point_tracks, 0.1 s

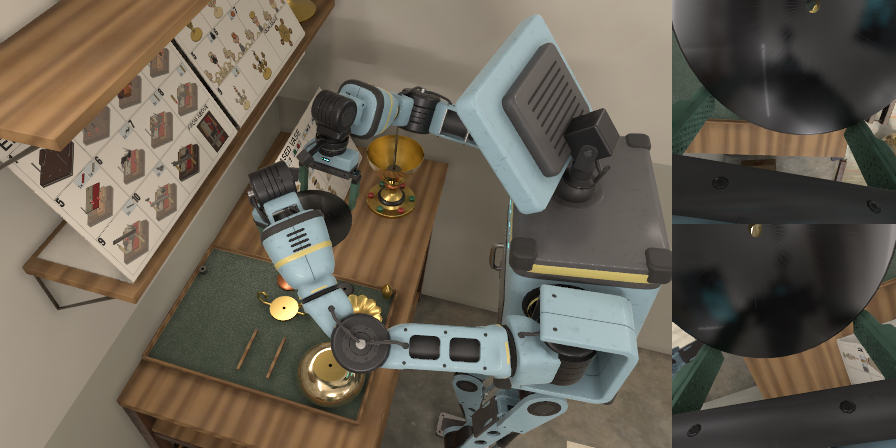R -18 -64 1231, -7 79 61, -89 -32 31, 110. L -90 43 1137, 10 53 84, 89 32 -31, 110. Base. Camera 1274, -1 -67 -74
0: (330.3, 147.9, 1.157)
1: (352.9, 203.6, 1.211)
2: (301.4, 185.8, 1.251)
10: (281.0, 211.7, 1.036)
11: (319.2, 254.5, 1.117)
12: (264.8, 233.3, 1.157)
base: (0.000, 0.000, 0.000)

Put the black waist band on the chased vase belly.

0: (330.3, 148.9, 1.154)
1: (351.9, 205.4, 1.206)
2: (300.6, 186.9, 1.246)
10: (282.9, 209.6, 1.039)
11: (321.3, 251.6, 1.120)
12: (267.5, 230.3, 1.161)
base: (0.001, -0.002, -0.016)
